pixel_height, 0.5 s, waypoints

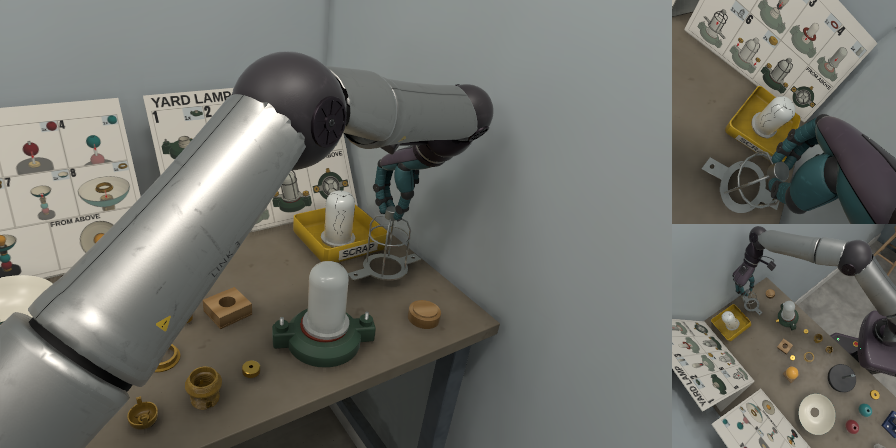R 123 413 771, 0 100 0, -50 0 87, 16, tips 15 29 124, 24 60 125, 6 61 125, -10 41 57, -22 42 51. Camera 558, 3 50 86, 100 -6 0

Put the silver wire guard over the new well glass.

R392175214500501500486t501514496i498492497m500494498r500502499l500500500
